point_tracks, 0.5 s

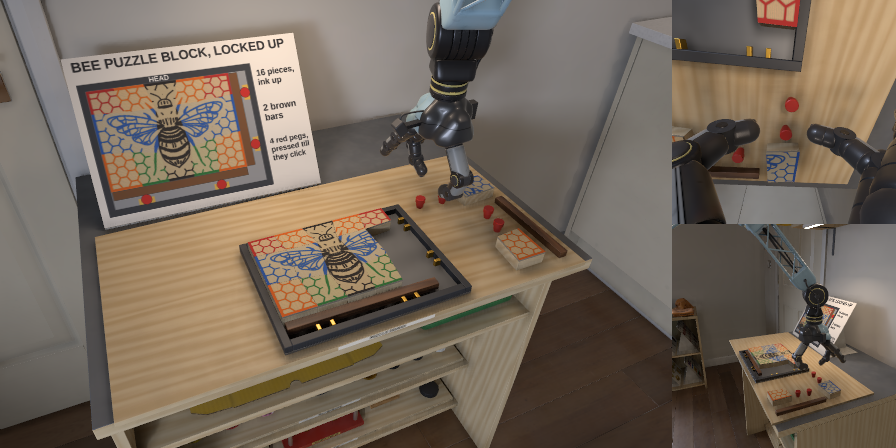R 178 -77 949, -2 77 64, -44 -58 69, 50, tips 0 -38 161, 30 121 160, 0 35 161, -30 120 161. Camera 591, 1 -79 -62
0: (441.1, 123.6, 0.872)
1: (442.2, 191.7, 0.925)
2: (420.7, 171.8, 0.973)
3: (0.000, -0.038, 0.161)
4: (0.030, 0.121, 0.160)
5: (0.000, 0.035, 0.161)
6: (-0.030, 0.120, 0.161)

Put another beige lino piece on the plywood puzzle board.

0: (387.8, 143.3, 0.838)
1: (392.2, 213.4, 0.889)
2: (372.3, 192.0, 0.938)
3: (0.000, -0.038, 0.159)
4: (0.030, 0.125, 0.157)
5: (0.000, 0.036, 0.161)
6: (-0.030, 0.123, 0.158)
